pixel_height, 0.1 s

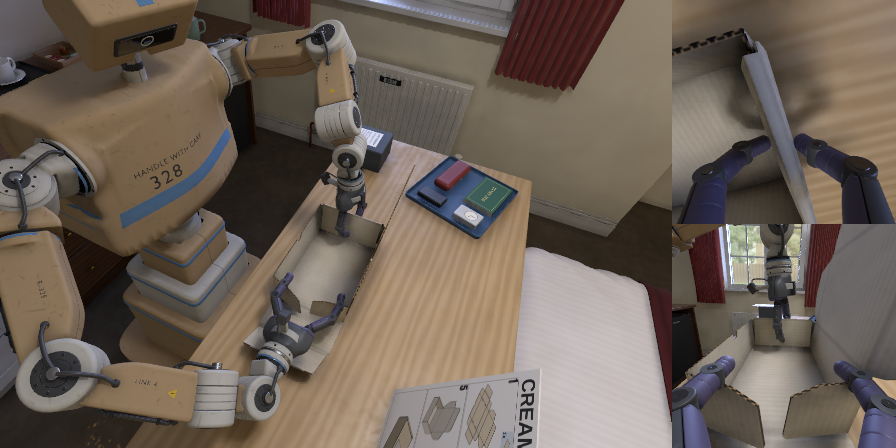R 0 657 422, 38 5 92, 93 0 -38, 99, tips 0 -57 146, 0 58 147. L 89 700 637, 12 99 -1, 59 -6 80, 21, tips 0 18 145, 0 -20 146. Base. Camera 736, 5 73 68, 100 -7 0

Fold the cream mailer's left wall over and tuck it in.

R312290072500500499495t500505500i500495500 L351226036500500500496t500498500i500503500 B500500500
